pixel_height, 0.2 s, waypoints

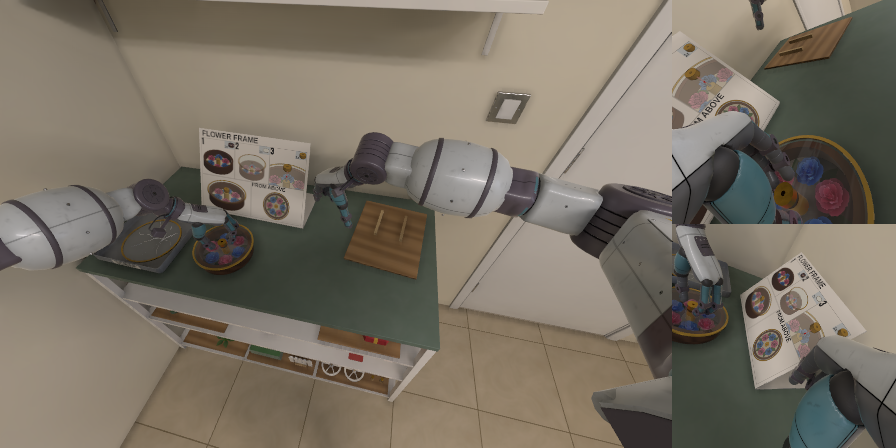R -13 543 556, 0 100 1, -65 0 76, 85, tips 21 -14 152, 22 128 153, 8 54 93. L -372 668 537, -2 100 -1, -84 -2 -53, 35, tips 21 -30 153, 34 -85 154, 9 -86 154. Base. Head -9 48. Camera 733, 0 74 68, 100 0 0

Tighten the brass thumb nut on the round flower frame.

R331208189500500500501t501500500i500502500m500500500 L220240064502474499499t500500500i500500500m500500501
